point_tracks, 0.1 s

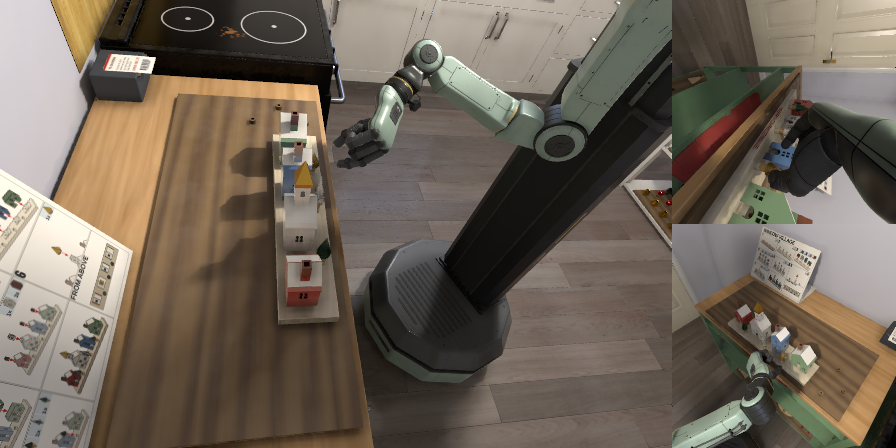R 15 -163 883, -86 36 37, 11 82 -56, 25, tips 20 25 148, 20 87 150, 8 53 89, -13 49 79. Base. Camera 695, 15 -61 -78
0: (390.2, 126.7, 0.839)
1: (340.5, 143.5, 0.896)
2: (342.9, 158.1, 0.871)
3: (0.020, 0.025, 0.148)
4: (0.020, 0.087, 0.150)
5: (0.008, 0.053, 0.089)
6: (-0.013, 0.049, 0.079)
base: (0.000, 0.000, 0.000)

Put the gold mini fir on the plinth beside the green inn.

0: (391.3, 124.8, 0.838)
1: (341.6, 140.0, 0.899)
2: (344.1, 157.7, 0.869)
3: (0.020, 0.017, 0.148)
4: (0.020, 0.094, 0.150)
5: (0.008, 0.053, 0.090)
